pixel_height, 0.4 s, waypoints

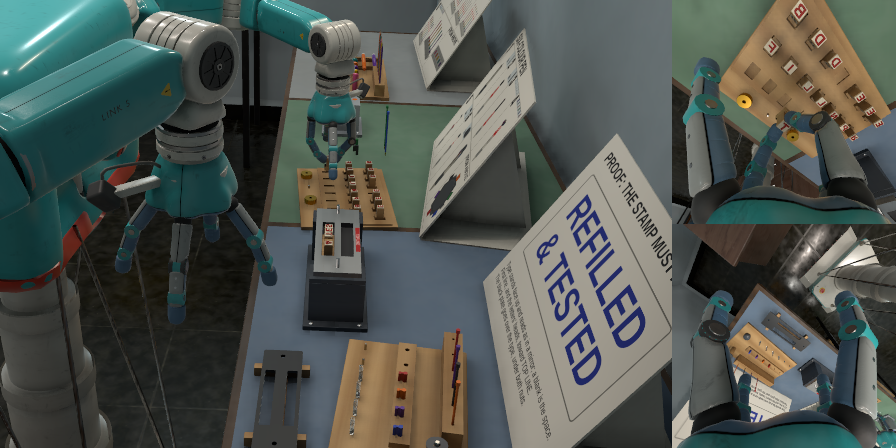R -119 427 659, 0 100 0, 9 0 100, 126, tips 0 -73 123, 72 0 123, 0 72 123, -72 0 123. L 16 605 1327, 0 100 0, 100 0 7, 7, tips 0 10 123, 83 0 118, 0 -10 123, -83 0 118. Base. Camera 678, 2 49 87, 100 -5 0

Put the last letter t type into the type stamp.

R195268251 L330134141497503492493t500491495i494500503m500513492r507500503 B500500500
